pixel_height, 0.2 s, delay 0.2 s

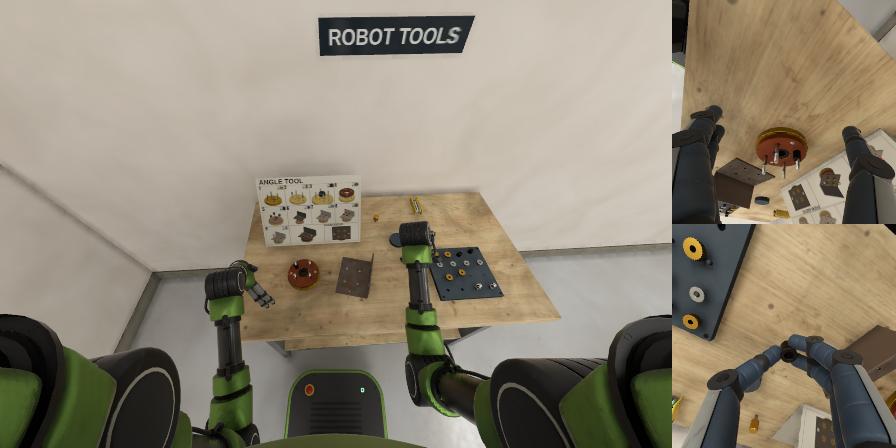R 276 730 407, 0 100 0, -78 0 -63, 6, tips 0 -10 145, 12 13 147, -12 13 146. L -261 749 319, 22 97 13, -50 0 86, 126, tips 0 75 145, 12 -74 147, -12 -74 147. Base. Head 0 52. Camera 846, 0 78 62, 100 0 0

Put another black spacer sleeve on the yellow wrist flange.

R377257117500489501494t500513494i500487495m500489496 L261284098500500500500 B500500500 E500500
